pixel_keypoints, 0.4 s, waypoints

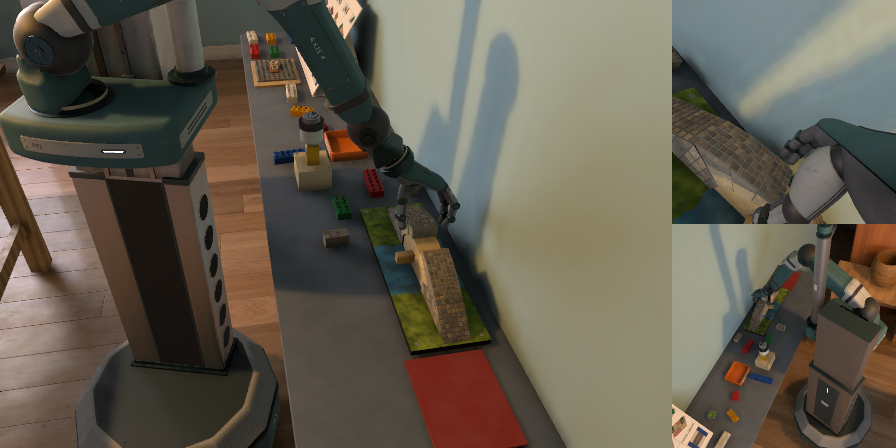R 171 -5 1082, 3 88 47, 98 -11 14, 67, tips 15 6 125, 21 88 126, 4 88 126. Base. Camera 1565, 1 -78 -62

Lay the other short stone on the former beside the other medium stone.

R582375476558468478599461477t500500500i500500500m500500500 B500500500
